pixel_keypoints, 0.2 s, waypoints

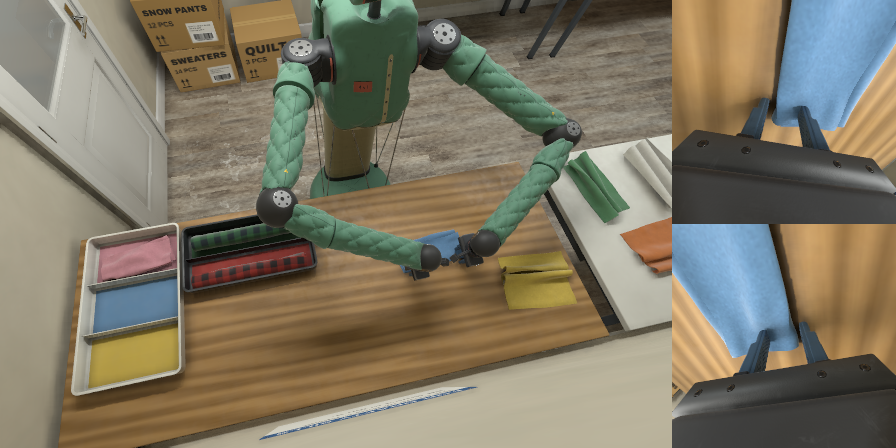R 280 163 1309, -5 26 96, 22 95 -24, 42. L 476 119 1333, -5 26 96, -21 -95 25, 42. Base. Camera 1272, 1 -43 -90

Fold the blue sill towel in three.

R582555501 L635535501 B500500500
